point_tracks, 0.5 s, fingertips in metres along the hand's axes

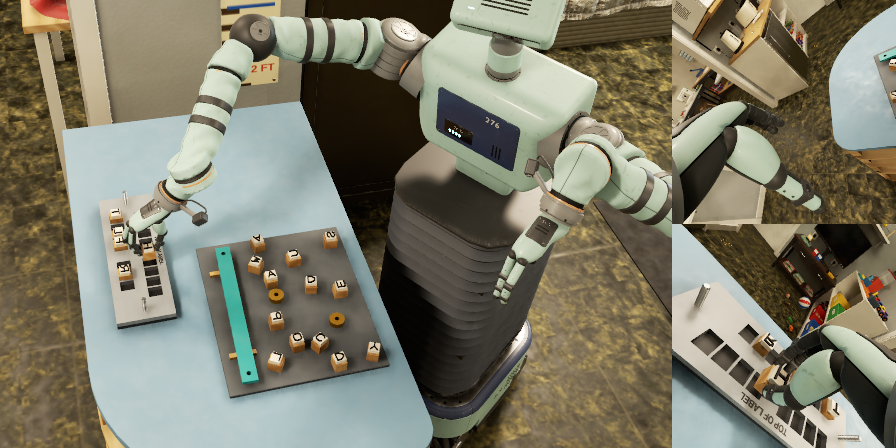R -367 46 1650, -8 69 72, -96 15 -25, 21, tips 13 22 104, 18 55 106, 4 56 105. L 278 81 1302, -8 69 72, 63 -53 57, 81, tips 13 10 103, 18 -89 104, 3 -90 105. Base. Camera 1308, 8 -69 -72
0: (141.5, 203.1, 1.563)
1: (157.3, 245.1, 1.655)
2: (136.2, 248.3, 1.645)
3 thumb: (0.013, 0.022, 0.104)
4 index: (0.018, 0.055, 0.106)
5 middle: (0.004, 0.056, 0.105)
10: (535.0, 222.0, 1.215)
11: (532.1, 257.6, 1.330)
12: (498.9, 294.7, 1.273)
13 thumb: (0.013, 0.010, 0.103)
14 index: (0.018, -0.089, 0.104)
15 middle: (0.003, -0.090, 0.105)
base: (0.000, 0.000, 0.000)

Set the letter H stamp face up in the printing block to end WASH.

0: (141.5, 204.6, 1.566)
1: (154.1, 247.0, 1.655)
2: (140.6, 249.3, 1.649)
3 thumb: (0.015, 0.043, 0.097)
4 index: (0.017, 0.041, 0.101)
5 middle: (0.004, 0.049, 0.102)
10: (535.1, 221.8, 1.215)
11: (532.1, 257.6, 1.330)
12: (498.9, 294.6, 1.273)
